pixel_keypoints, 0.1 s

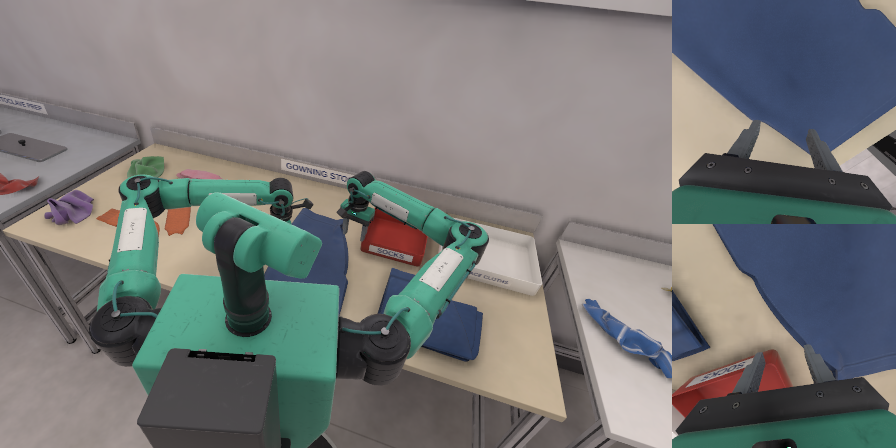R 64 35 1262, -8 78 62, -87 -35 33, 58. L -178 70 1180, -7 78 63, 30 62 -73, 68. Base. Camera 901, 7 -78 -62

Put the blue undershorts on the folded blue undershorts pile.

R521475495526521495507508496 L444484506452538511439515501 B500500500
